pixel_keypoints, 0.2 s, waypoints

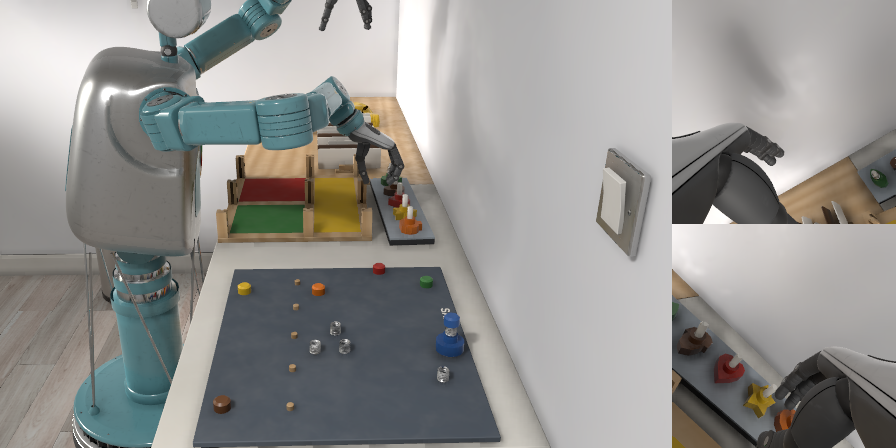R 96 -106 1542, 3 91 41, 100 -5 3, 37, tips 15 21 124, 21 73 125, 4 73 125. L 23 -500 1699, 0 91 41, -97 10 -22, 96, tips 15 12 123, 21 -106 124, 4 -106 125. Base. Camera 652, 0 -91 -41

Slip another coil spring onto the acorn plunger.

R537364468523444468552442468t500500500i500500500m500500500 L509135500486204500530203500 B500500500
